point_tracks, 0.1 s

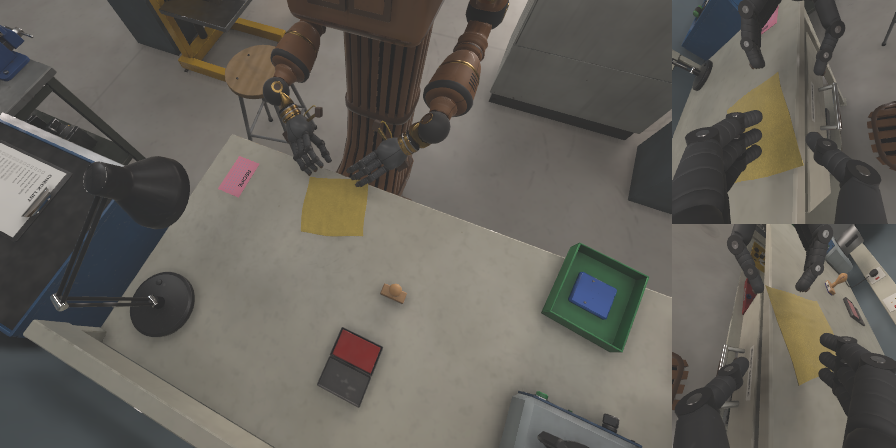R -46 -185 952, 53 83 16, -38 41 -83, 81, tips 0 -50 145, 23 49 147, 0 49 147, -23 49 147. L 68 -148 916, -74 38 56, 38 -45 81, 50, tips 0 35 145, 23 -33 147, 0 -33 146, -23 -33 146. Camera 840, -8 -36 -93
0: (297.2, 125.6, 0.933)
1: (326.4, 156.9, 0.994)
2: (312.1, 165.4, 0.910)
3: (0.000, -0.050, 0.145)
4: (0.023, 0.049, 0.147)
5: (0.000, 0.049, 0.147)
6: (-0.023, 0.049, 0.147)
10: (394.2, 150.1, 0.849)
11: (362.7, 167.5, 0.944)
12: (354.9, 175.3, 0.887)
13: (0.000, 0.035, 0.145)
14: (0.023, -0.033, 0.147)
15: (0.000, -0.033, 0.146)
16: (-0.023, -0.033, 0.146)

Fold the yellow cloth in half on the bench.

0: (297.6, 132.2, 0.939)
1: (327.5, 162.0, 1.000)
2: (313.4, 171.5, 0.917)
4: (0.023, 0.049, 0.146)
5: (0.000, 0.049, 0.146)
6: (-0.023, 0.049, 0.146)
10: (397.2, 150.6, 0.871)
11: (364.6, 170.7, 0.957)
12: (357.9, 175.1, 0.895)
14: (0.023, -0.032, 0.147)
15: (0.000, -0.033, 0.147)
16: (-0.023, -0.033, 0.147)
